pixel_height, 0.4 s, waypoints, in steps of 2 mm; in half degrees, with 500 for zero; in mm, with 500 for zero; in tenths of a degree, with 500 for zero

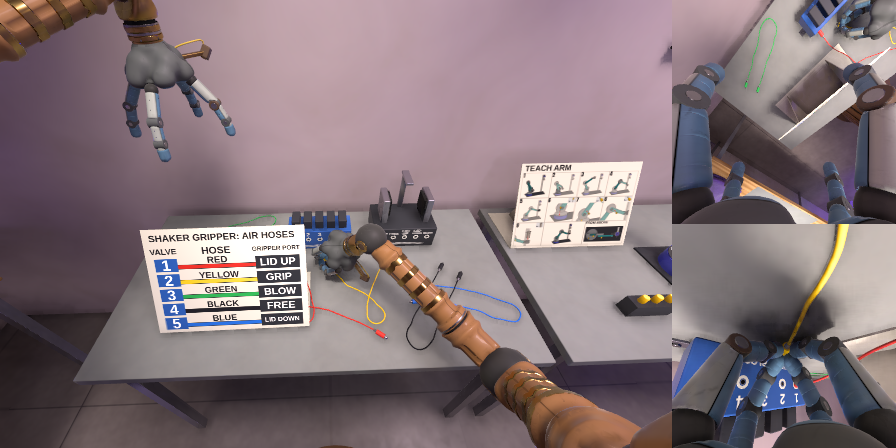R -40 760 621, -47 78 42, -88 -45 -15, 4, tips 0 -14 175, 17 7 176, 1 9 172, -10 -1 173. L -361 304 633, 0 100 0, 100 0 4, 195, tips 0 110 179, 110 0 179, 0 -110 179, -110 0 179. Base. Camera 780, 0 70 72, 100 0 0

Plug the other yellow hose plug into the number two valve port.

R323256012500500500496t500505498i487494493m499496498r505501497 L182129238500500500500 B501500500
